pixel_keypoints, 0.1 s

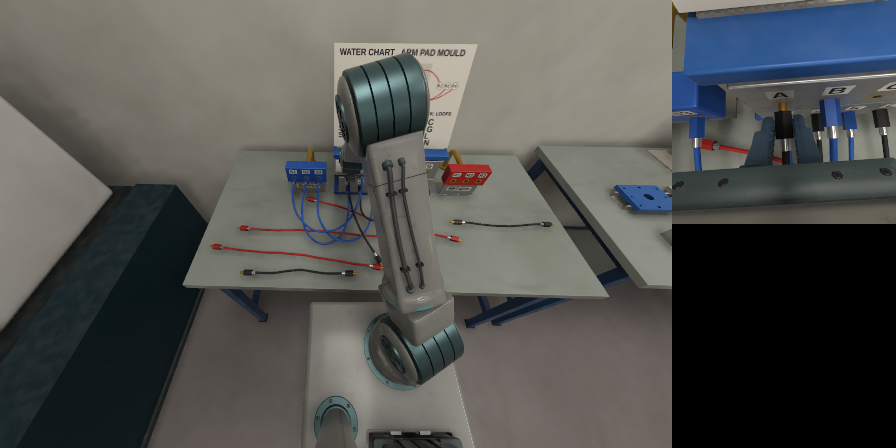R 50 -188 849, 1 0 100, 100 2 -1, 19. Base. Head 0 55. Camera 1538, 0 -57 -82

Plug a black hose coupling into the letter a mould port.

R514411504510423504515423504 B500500500 E500500
